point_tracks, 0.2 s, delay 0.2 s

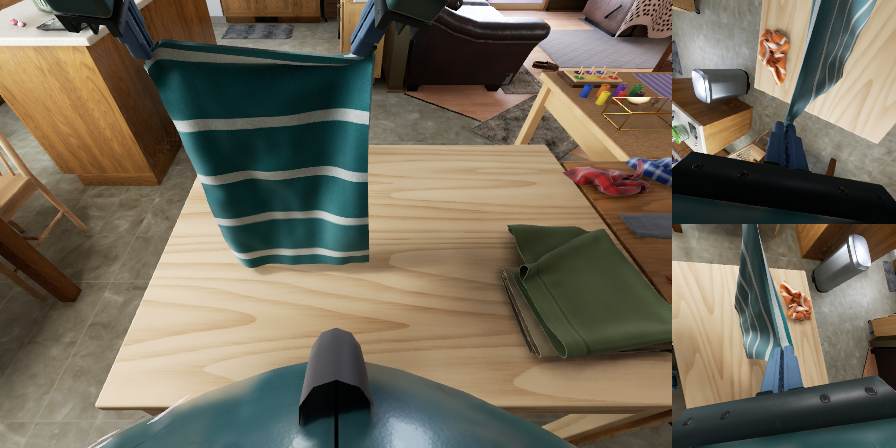R 31 -212 372, -34 20 92, -1 -98 21, 3. L -229 -211 376, -15 21 97, 0 98 -21, 3. Base. Head 0 48. Camera 1421, 0 -67 -74
0: (423.2, -66.0, 0.262)
1: (361.7, 48.4, 0.370)
2: (361.2, 31.5, 0.375)
10: (73.2, -68.9, 0.260)
11: (137.6, 51.3, 0.374)
12: (140.3, 34.1, 0.379)
base: (0.000, 0.000, 0.000)
head: (0.001, 0.837)

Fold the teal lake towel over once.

0: (423.4, -66.2, 0.262)
1: (361.8, 47.3, 0.370)
2: (361.4, 32.4, 0.374)
10: (73.1, -69.0, 0.260)
11: (137.3, 52.2, 0.373)
12: (140.3, 33.1, 0.379)
base: (-0.002, 0.018, 0.002)
head: (0.002, 0.837)
